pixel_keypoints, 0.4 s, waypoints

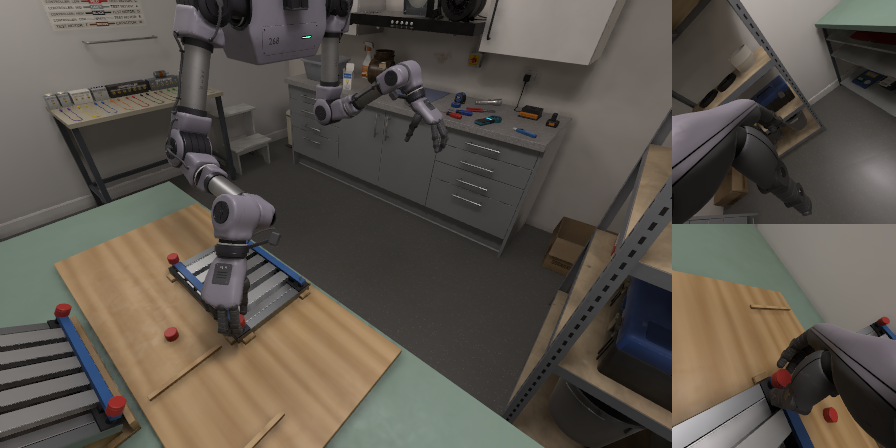R -202 198 676, -3 80 60, -10 59 -80, 31, tips 15 24 124, 23 70 126, 5 70 125, -12 42 61, -27 38 56. L 288 -268 1077, -2 80 60, -75 -41 53, 96, tips 15 12 123, 26 -105 124, 5 -106 125, -16 -106 122, -40 -102 103. Base. Camera 634, 2 -80 -60

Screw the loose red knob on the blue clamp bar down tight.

R393579502395626496410652509t500499500i500500500m500501500r500499505l500499504 L592324499570371500601386500t500500500 B500500500
